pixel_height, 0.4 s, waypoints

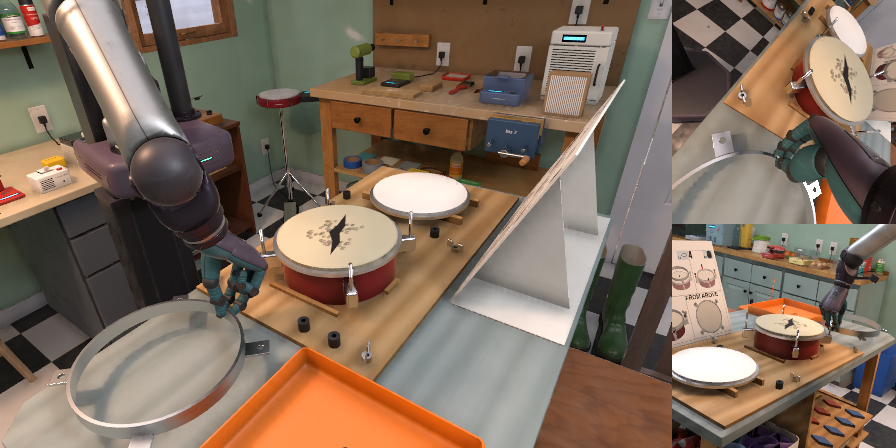R -183 420 495, -20 94 -26, 61 33 72, 0, tips 14 41 124, 23 51 125, 6 53 125, -10 43 56, -22 42 51. Base. Camera 469, -2 50 87, 100 5 0

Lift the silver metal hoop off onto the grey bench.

R226323018499500501500t508543471i495479489m499475483r500500500l501499501 B500501500
